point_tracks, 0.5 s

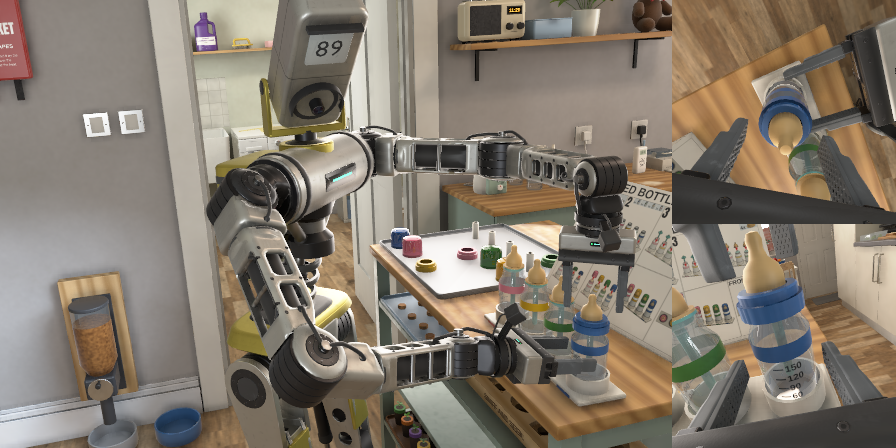R 399 217 1029, 98 2 22, 20 26 -94, 70. L 422 127 1007, 6 96 28, -91 -6 41, 68. Base. Camera 598, -6 -96 -28
0: (507.4, 354.1, 1.002)
1: (558.2, 340.5, 1.071)
2: (589.0, 365.5, 0.986)
10: (596.5, 230.5, 0.974)
11: (563.9, 297.2, 1.025)
12: (621.6, 303.3, 0.990)
base: (0.000, 0.000, 0.000)

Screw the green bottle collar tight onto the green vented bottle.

0: (461.2, 335.9, 1.038)
1: (513.2, 323.7, 1.107)
2: (539.1, 346.4, 1.022)
10: (594.6, 171.7, 1.002)
11: (561.5, 240.7, 1.049)
12: (620.5, 242.0, 1.023)
